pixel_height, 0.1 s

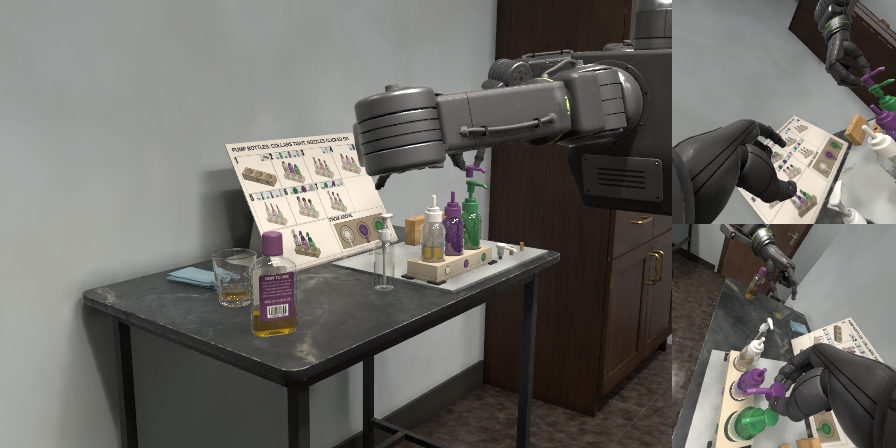R 276 173 1436, 4 100 -2, -97 3 -23, 14, tips 13 27 104, 20 54 105, 6 53 105, -8 35 48, -18 35 43. L 82 175 1279, -7 77 64, 8 64 -76, 25, tips 6 -21 104, 17 -79 105, 5 -37 53, -9 -36 47, -18 -35 42. Base. Camera 397, 0 20 98, 100 1 0

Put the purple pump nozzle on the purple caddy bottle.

R453173209499500500486t500515495i499493498m500492497r500499500l500499501 L380176222500500500501t500500500i500500500m500500500r500501500l500500500 B500500500
